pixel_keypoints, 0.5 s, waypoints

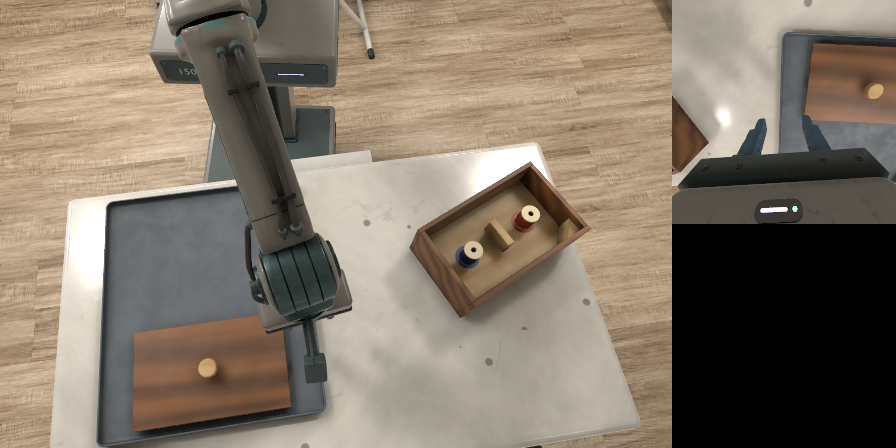R -40 133 669, -1 38 92, -96 25 -11, 50. Camera 772, 1 -38 -92

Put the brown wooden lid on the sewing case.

R338705488389712487340725491
